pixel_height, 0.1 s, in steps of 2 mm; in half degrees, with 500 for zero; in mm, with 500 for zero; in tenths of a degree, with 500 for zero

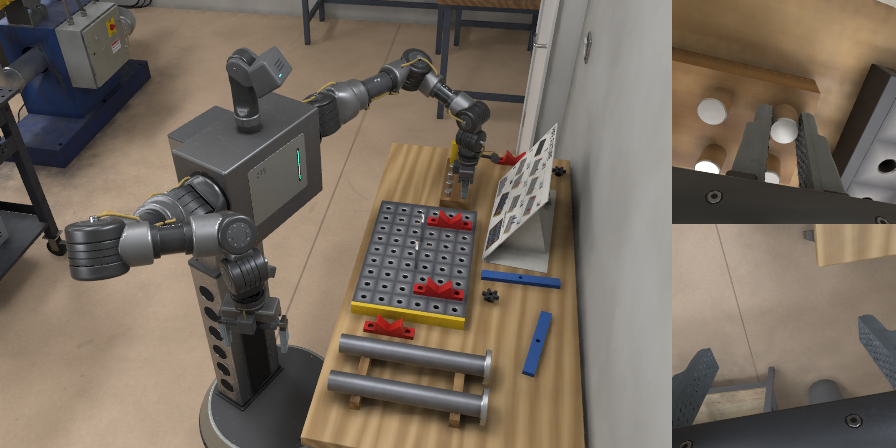R -202 1066 905, 0 100 0, 99 0 -16, 110. L 380 1331 1751, 0 100 0, -23 0 -97, 20. Base. Camera 2238, -2 64 77, 100 3 0

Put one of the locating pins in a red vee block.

R255342586 L464185466500500500481 B500500500
